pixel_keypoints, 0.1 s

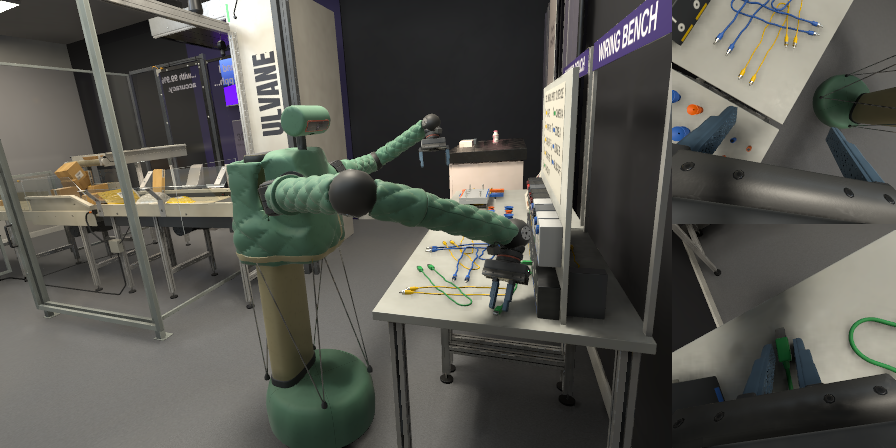R 442 222 1030, -30 93 -22, -75 -9 65, 24. L 474 -289 1816, 4 98 -19, -99 7 13, 110. Base. Camera 1374, -10 -97 -24

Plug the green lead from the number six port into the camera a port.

R669557500665622507657619492 L595374500 B500500500
